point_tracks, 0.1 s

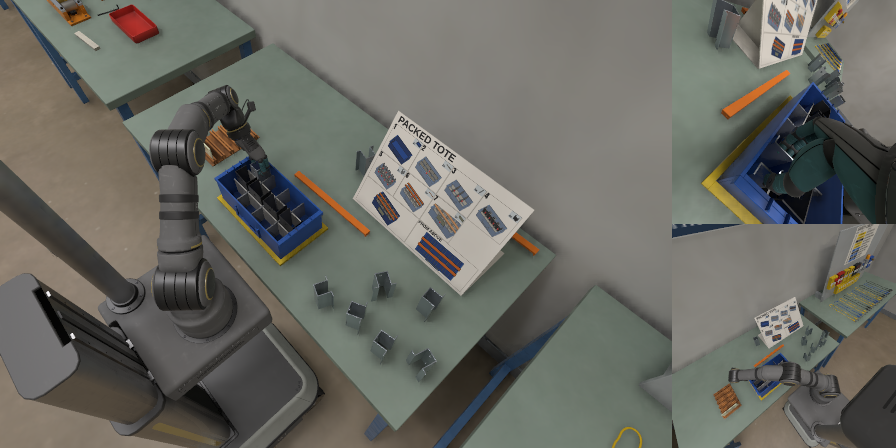R -226 -169 1202, -8 45 89, 68 68 -28, 29, tips 12 17 104, 18 59 105, 4 59 105. Base. Camera 1031, 0 -52 -85
0: (254.0, 139.1, 1.096)
1: (252.5, 159.8, 1.209)
2: (262.9, 170.5, 1.195)
3: (0.012, 0.017, 0.104)
4: (0.018, 0.059, 0.105)
5: (0.004, 0.059, 0.105)
base: (0.000, 0.000, 0.000)

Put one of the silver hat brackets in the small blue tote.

0: (254.0, 140.1, 1.100)
1: (254.0, 162.2, 1.211)
2: (261.4, 169.7, 1.202)
3: (0.014, 0.037, 0.099)
4: (0.017, 0.047, 0.102)
5: (0.004, 0.052, 0.103)
